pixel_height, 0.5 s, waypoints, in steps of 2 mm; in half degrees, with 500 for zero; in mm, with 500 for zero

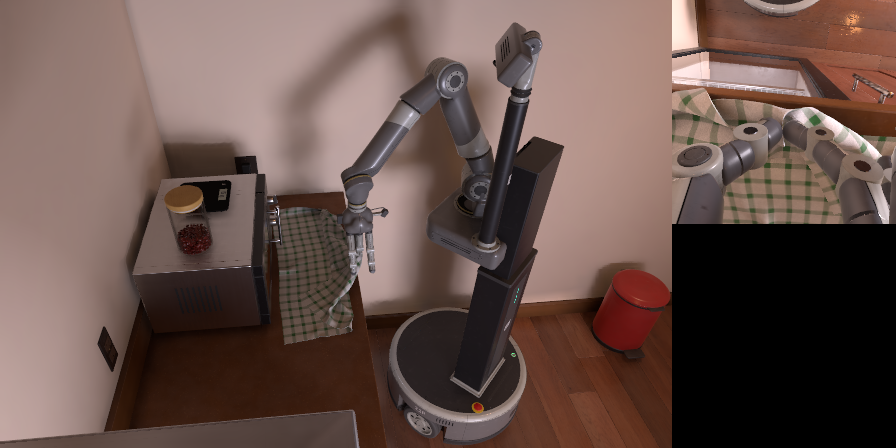R 56 1157 1265, 2 100 0, 14 -1 -99, 0, tips 0 -14 177, 30 106 172, 0 9 179, -30 100 174. Camera 2166, -1 64 77, 100 1 0

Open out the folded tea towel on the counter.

R374248501501500488500t500508497i500506496m500488495r500500500
